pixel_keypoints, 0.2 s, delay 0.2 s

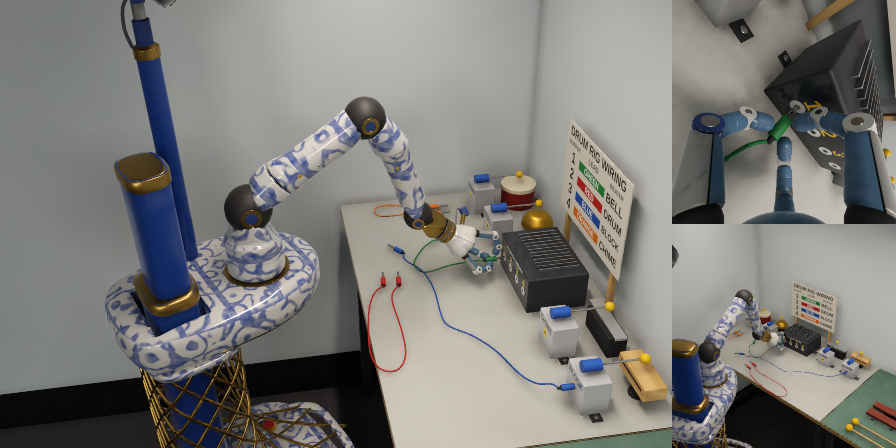R 413 92 1972, 82 46 34, 34 9 -94, 24, tips 0 -20 133, 17 10 133, -17 10 133. Base. Camera 1188, -6 -85 -53

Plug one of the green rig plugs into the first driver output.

R613537506649550503658553499t500498500i502501500m498501500 B500500500
